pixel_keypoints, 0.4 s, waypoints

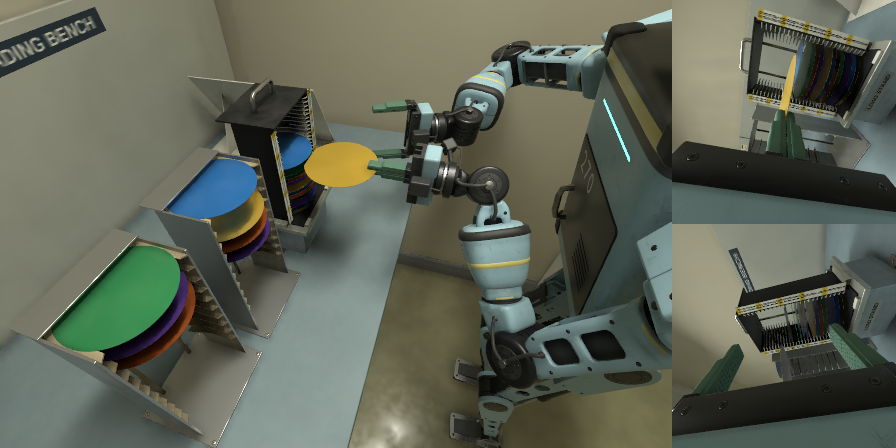R 96 -215 789, -100 8 -1, 5 68 73, 110. L 76 -112 664, -95 -20 25, 5 68 73, 0. Base. Camera 694, -4 -68 -73

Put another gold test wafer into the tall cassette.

R590357500 L577405556520398554520385555
